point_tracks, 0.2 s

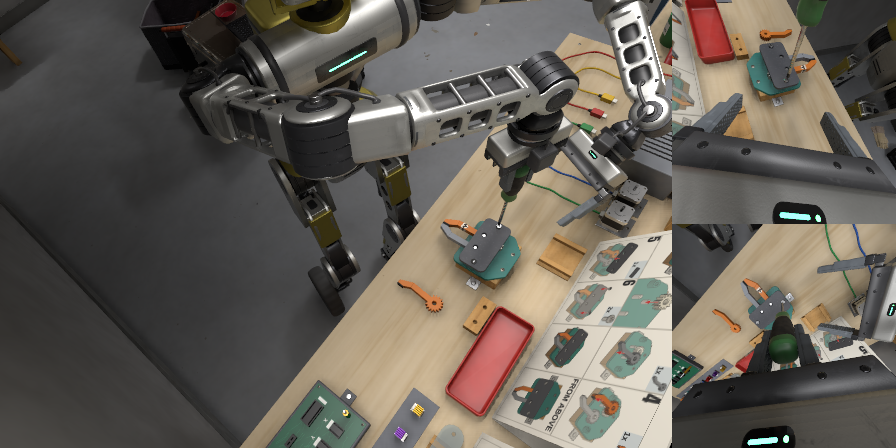R 299 -76 740, 17 48 86, 89 -44 7, 29. L 399 -53 848, -61 60 52, -35 -79 50, 110. Base. Camera 881, -15 -49 -86
0: (529.5, 129.3, 0.637)
1: (502.1, 183.8, 0.738)
2: (527.8, 170.9, 0.742)
10: (603.2, 151.7, 0.786)
11: (525.8, 170.0, 0.880)
12: (565.9, 221.7, 0.815)
base: (0.000, 0.000, 0.000)

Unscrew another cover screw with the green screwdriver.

0: (529.1, 128.2, 0.637)
1: (508.2, 177.3, 0.741)
2: (521.0, 177.0, 0.737)
10: (603.2, 151.8, 0.786)
11: (525.8, 170.0, 0.881)
12: (565.9, 221.7, 0.815)
